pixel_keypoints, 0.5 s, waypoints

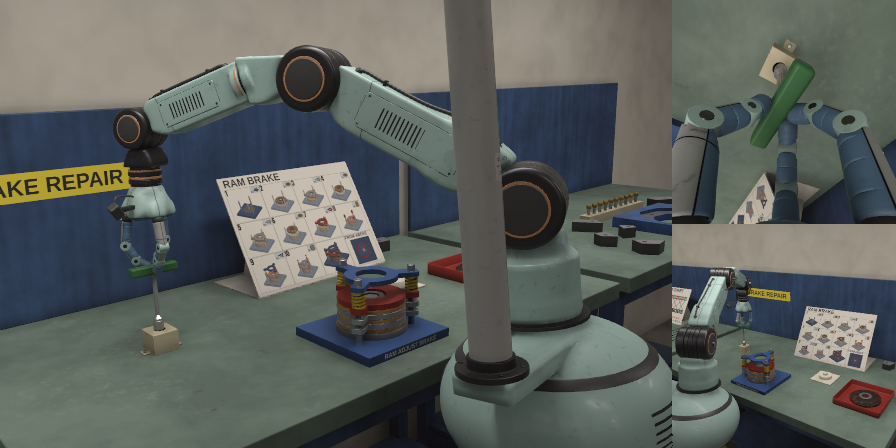R -341 76 1237, 3 98 18, -63 -12 76, 10, tips 0 -20 147, 7 7 143, -5 7 143. Base. Camera 491, -3 -98 -21

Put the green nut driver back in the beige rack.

R312466499320562502314559498t500532480i496481492m503479492
